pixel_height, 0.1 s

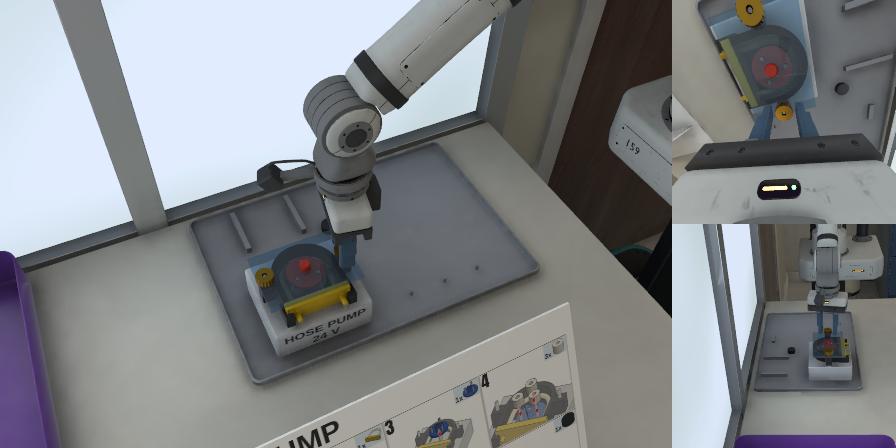R 1 692 566, 0 100 0, -23 0 97, 33. Camera 794, -1 75 66, 100 1 0

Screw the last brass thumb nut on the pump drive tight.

R342246103500445500500
